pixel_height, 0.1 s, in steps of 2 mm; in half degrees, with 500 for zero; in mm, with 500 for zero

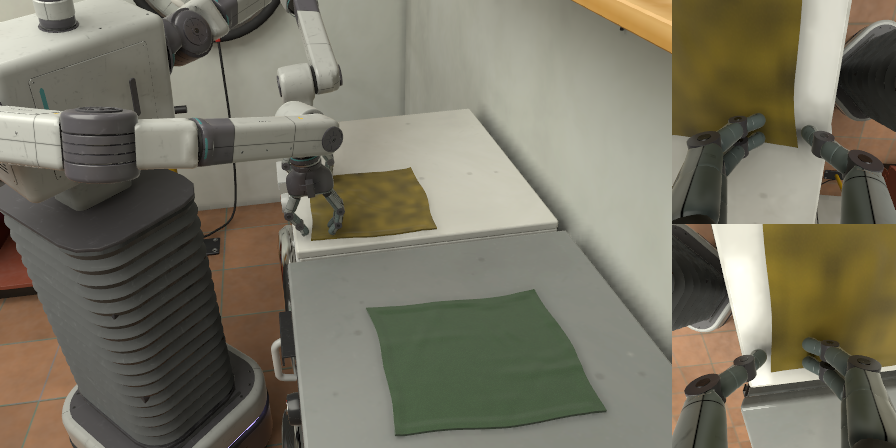R -74 691 999, 7 100 1, 99 -8 9, 39, tips 0 -28 145, 12 28 146, -12 28 146. L -95 691 1208, 7 100 0, -99 7 -9, 39, tips 0 28 144, 12 -28 147, -12 -29 147. Camera 1559, -3 57 82, 100 5 0

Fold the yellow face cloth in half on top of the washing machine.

R317228432500500500499t500501501i500497500m500498500 L311178432500500499499t500500502i500503500m500504500
